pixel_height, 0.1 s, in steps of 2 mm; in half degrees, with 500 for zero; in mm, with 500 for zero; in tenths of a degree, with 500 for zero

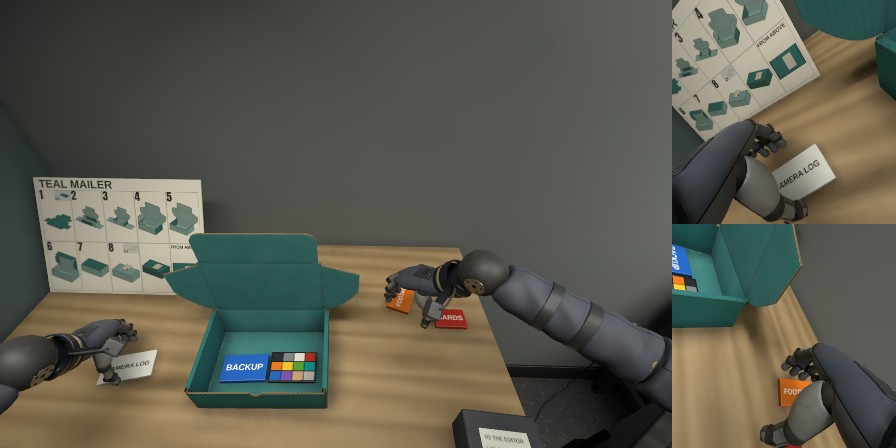R 154 565 390, 0 100 -1, -66 1 75, 76, tips 15 1 124, 21 92 126, 4 93 126, -12 93 122, -27 93 108. L -440 616 308, 0 100 0, 18 0 -98, 75, tips 15 -2 125, 21 -91 125, 4 -92 125, -13 -92 121, -28 -93 108. Base. Camera 1521, 0 64 77, 100 0 0

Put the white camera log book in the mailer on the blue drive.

R405301472500484500501t500500500i500500500m500500500l500501499 L123358450500500500499t500501500i500499500m500499500r500500500l500500500 B500500500
